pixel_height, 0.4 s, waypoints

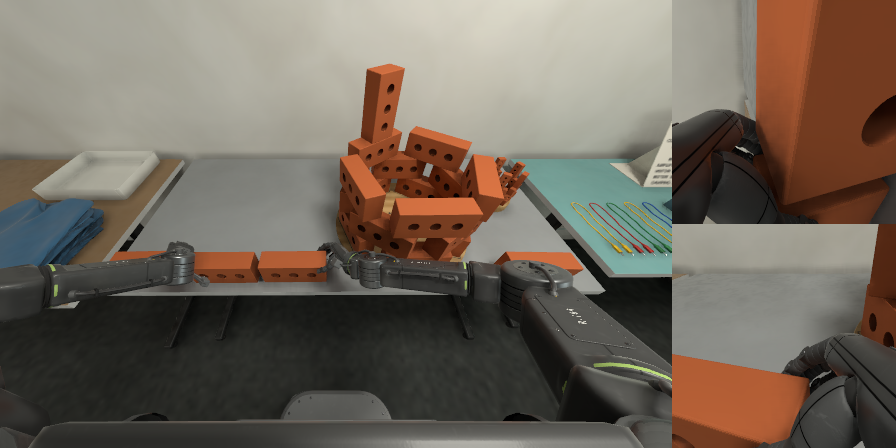R -47 589 364, -71 70 -1, -1 -1 100, 54, tips 13 7 104, 18 73 105, 5 73 105, -10 73 102, -23 67 91. L -487 598 362, -71 71 -2, 1 -1 -100, 54, tips 13 -10 105, 17 -76 105, 3 -76 105, -11 -76 102, -23 -71 91. Base. Head 0 49. Camera 661, 0 75 66, 100 0 0

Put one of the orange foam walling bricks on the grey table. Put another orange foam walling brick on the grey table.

R319259076501500498505t500497500i500503500m501503500r500503500l500503500 L175261071500500499505t500503500i500497500m500498500r501497500l500497500 B500500500
